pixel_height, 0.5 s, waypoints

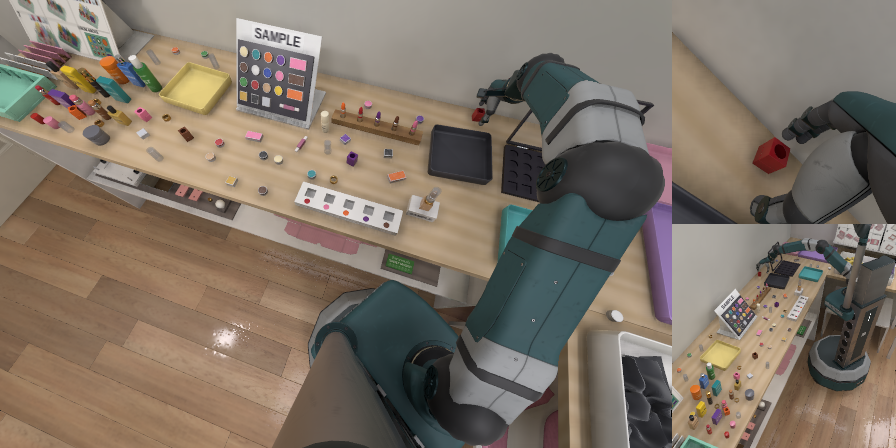R 448 550 570, 5 100 -2, 28 0 96, 70, tips 15 21 124, 21 101 125, 4 111 125. Base. Head 52 69. Camera 606, 0 93 36, 100 0 0

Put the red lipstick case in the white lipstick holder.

R482114056500500500505t500500500i501511497m500501499 B500500500
